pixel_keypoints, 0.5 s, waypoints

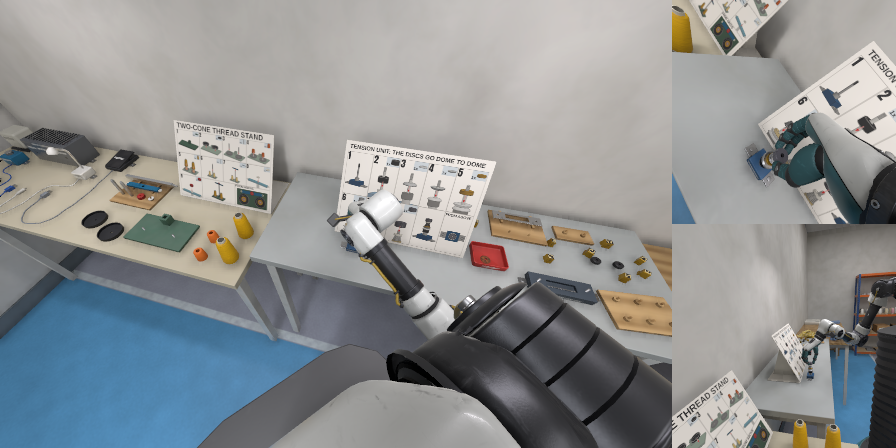R 60 19 757, 0 64 77, -23 -75 62, 17, tips 16 32 124, 24 63 125, 5 64 126, -10 43 56, -22 42 51. Base. Head -32 50. Camera 688, 0 -64 -77

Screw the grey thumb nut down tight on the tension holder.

R522465501519512506519503495t502520493i498489496m501489496r500500500l500500500 B500500500
